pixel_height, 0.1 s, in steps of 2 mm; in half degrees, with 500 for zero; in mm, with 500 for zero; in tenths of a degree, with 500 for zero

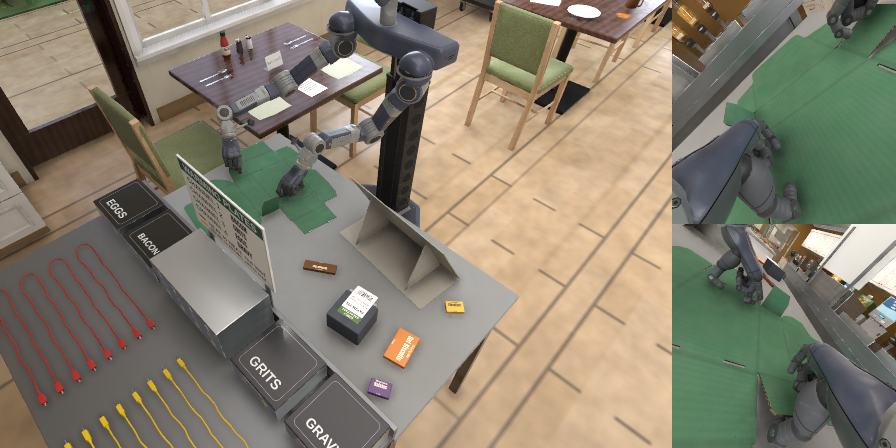R -403 1237 1401, 7 97 -25, 26 -26 -93, 32, tips 15 14 108, 16 79 109, 6 43 74, -10 40 66, -22 39 60. L -181 1254 1284, 0 100 -1, 79 1 61, 32, tips 15 -15 108, 16 -79 109, 6 -44 74, -10 -40 66, -21 -39 60. Base. Camera 2035, 0 75 67, 100 0 0

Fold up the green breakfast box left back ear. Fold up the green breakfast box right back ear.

R239169405500500500499t500500500i500500500m499500500r500500500l500500500 L291194388500500499501t500501502i500499500m500500500r500500500l500500500 B500500500
